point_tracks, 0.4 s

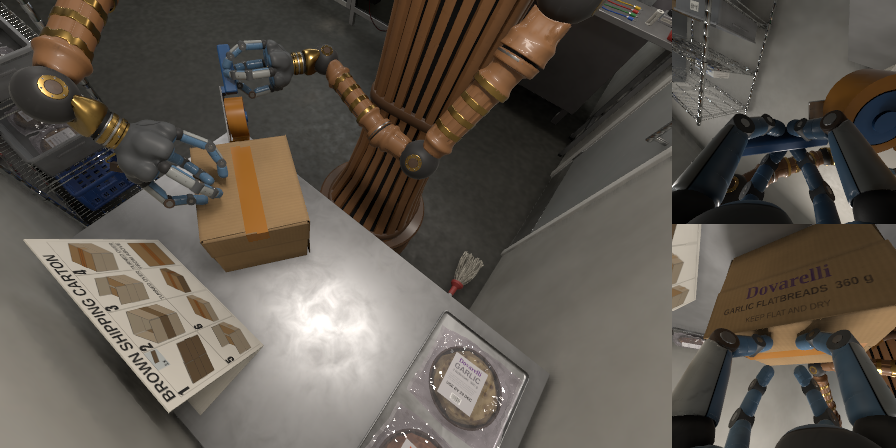R -276 -86 662, 59 39 71, 61 -79 -6, 51, tips 0 -35 178, 36 0 179, 0 36 179, -36 0 179. L -298 -424 841, -94 25 -23, 4 76 65, 18, tips 0 19 174, 14 3 174, -13 -19 175, -25 -3 177. Base. Camera 1700, 9 -44 -89
0: (154.0, 153.7, 0.577)
1: (200.0, 197.0, 0.664)
2: (218.7, 171.0, 0.659)
3: (0.000, -0.035, 0.178)
4: (0.036, 0.000, 0.179)
5: (0.000, 0.036, 0.179)
6: (-0.036, 0.000, 0.179)
10: (270.8, 65.8, 0.868)
11: (230.1, 78.6, 0.853)
12: (226.3, 63.7, 0.828)
13: (0.000, 0.019, 0.174)
14: (0.014, 0.003, 0.174)
15: (-0.013, -0.019, 0.175)
16: (-0.025, -0.003, 0.177)
base: (0.000, 0.000, 0.000)

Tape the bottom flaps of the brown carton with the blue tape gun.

0: (156.3, 157.3, 0.587)
1: (200.6, 200.6, 0.675)
2: (221.0, 172.1, 0.669)
3: (0.000, -0.043, 0.181)
4: (0.043, -0.014, 0.181)
6: (-0.035, 0.000, 0.179)
10: (269.1, 52.1, 0.822)
11: (225.3, 62.4, 0.804)
12: (222.8, 52.6, 0.787)
13: (-0.005, -0.001, 0.161)
14: (-0.010, -0.019, 0.154)
15: (0.019, 0.013, 0.149)
16: (0.014, 0.018, 0.147)
